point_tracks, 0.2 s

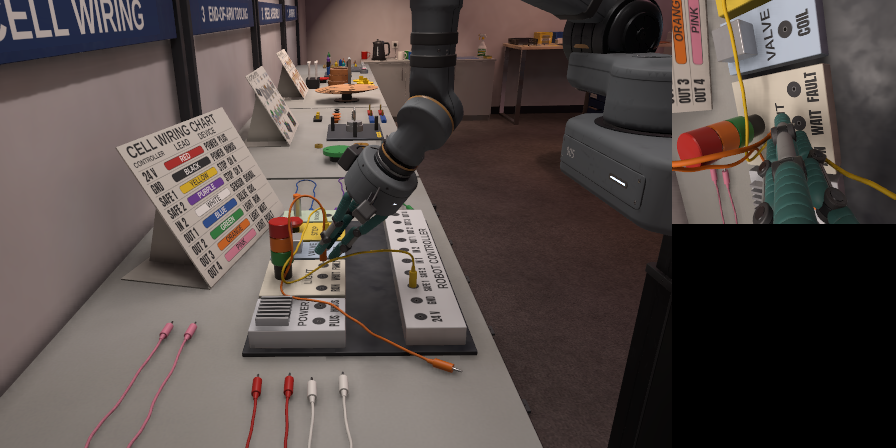R -12 41 913, -49 65 58, 80 7 60, 16. Base. Camera 475, -2 -93 -37
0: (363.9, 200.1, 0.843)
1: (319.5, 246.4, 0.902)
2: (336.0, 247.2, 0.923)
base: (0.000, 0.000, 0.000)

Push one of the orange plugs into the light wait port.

0: (363.6, 203.4, 0.848)
1: (321.2, 249.7, 0.909)
2: (334.3, 250.4, 0.926)
